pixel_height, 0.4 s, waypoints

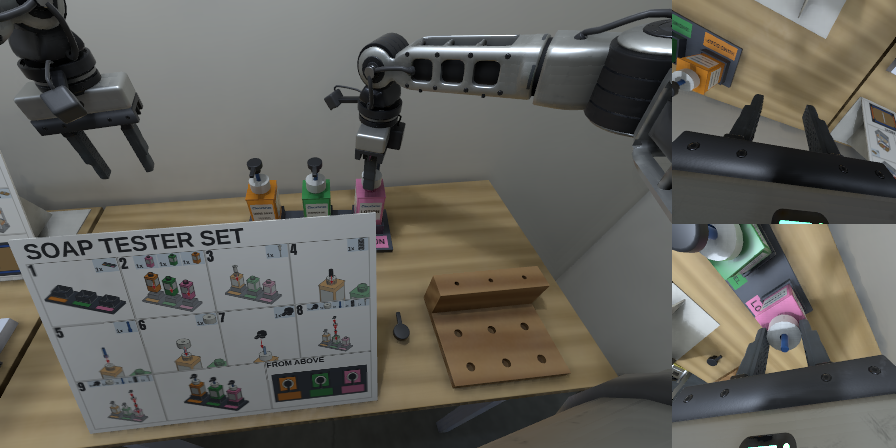R 69 382 461, 0 100 0, 30 0 95, 38. L -313 283 364, 0 100 0, -96 0 -28, 50. Base. Head -17 49. Camera 535, 0 75 66, 100 0 0

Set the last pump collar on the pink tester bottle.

R371176150500498500515 L124164252 B500500500
